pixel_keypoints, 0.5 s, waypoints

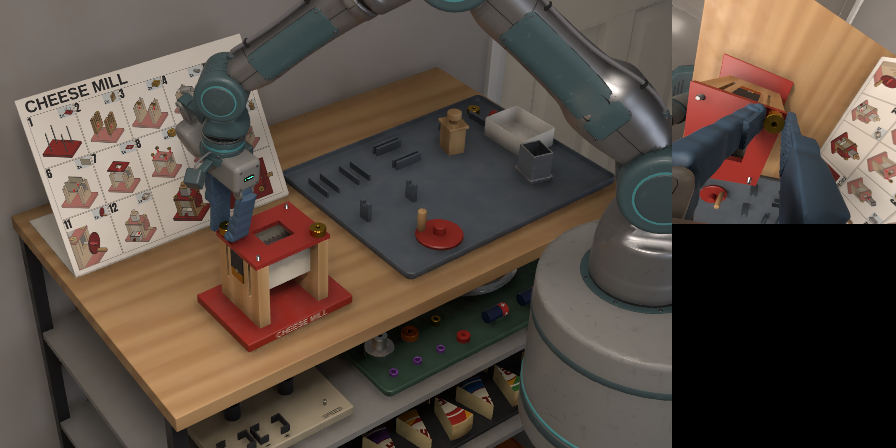R -174 -2 1716, -8 76 65, -67 -52 53, 24. Base. Camera 1165, 1 -81 -59

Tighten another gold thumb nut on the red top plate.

R386404500390500504385489498 B500499500
